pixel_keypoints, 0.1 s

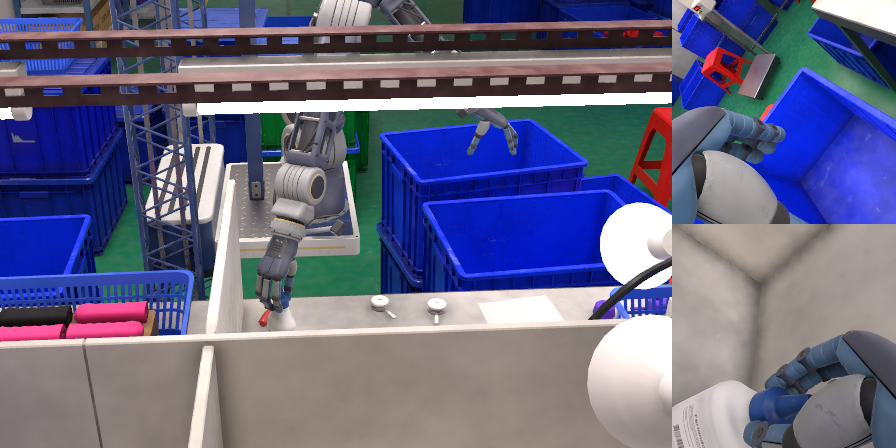R -99 140 1503, 0 89 46, -45 42 -79, 23, tips 13 21 104, 17 56 106, 3 56 106, -10 49 102. L 362 -171 1917, 0 89 46, -100 3 -5, 81, tips 13 10 103, 18 -89 104, 3 -89 105, -11 -90 102. Camera 980, -1 -89 -46

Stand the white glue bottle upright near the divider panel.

R448527514454607510446618517t501514496i500491497m500495498r500500500 L658316500632390500675389500
